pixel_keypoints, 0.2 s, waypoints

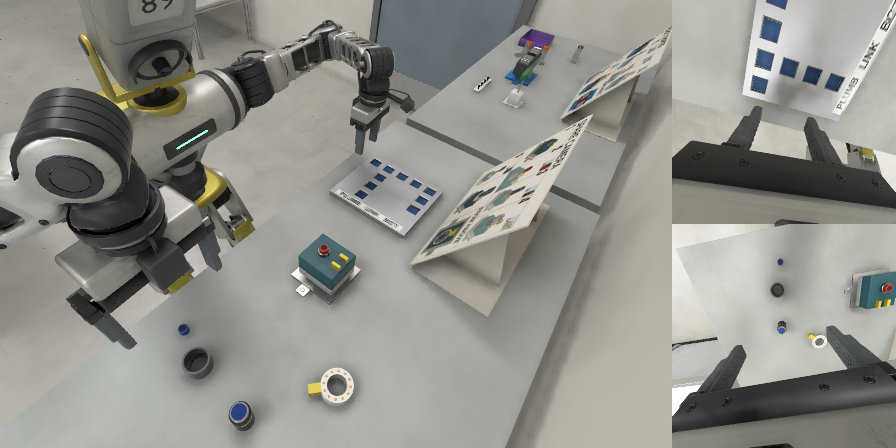R -187 81 400, -5 64 76, 57 -61 55, 110. L 79 -211 915, -5 65 76, -57 61 -55, 58. Base. Camera 665, 5 -64 -76

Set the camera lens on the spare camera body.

R316563564308706563387594538 L535315500521389500537367500
